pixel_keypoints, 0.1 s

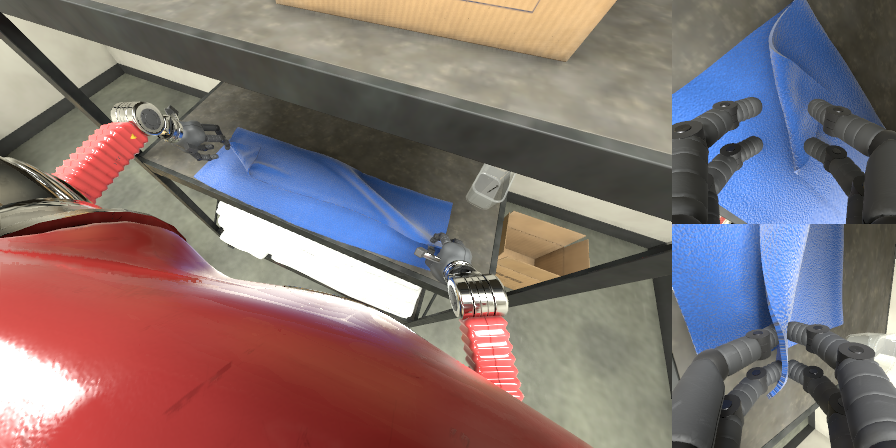R 275 60 624, 15 -27 95, 35 -89 -31, 0, tips 17 -5 146, 18 8 147, -18 6 148, -18 -5 147. L -382 -250 755, 27 -6 96, 84 -47 -27, 35, tips 19 26 146, 18 -25 147, -18 -26 147, -18 26 146. Head 25 63. Camera 1515, 0 -45 -89

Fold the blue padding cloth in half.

R615562500599537500603527500t501531478i500455464m500455464r500544465 L353358502392373503380389499t500500500i500500500m500501500r500500500 E500500
